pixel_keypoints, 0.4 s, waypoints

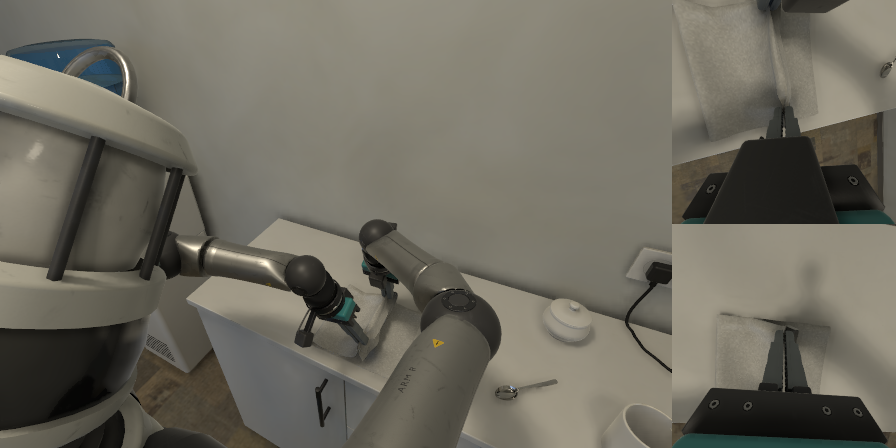R 124 165 823, 20 61 76, 89 22 -41, 3. L 52 240 719, 45 67 59, 79 1 -61, 3. Camera 676, -4 -81 -58

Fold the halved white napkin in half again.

R559579494559615494571621489 L505637525544687489533685500
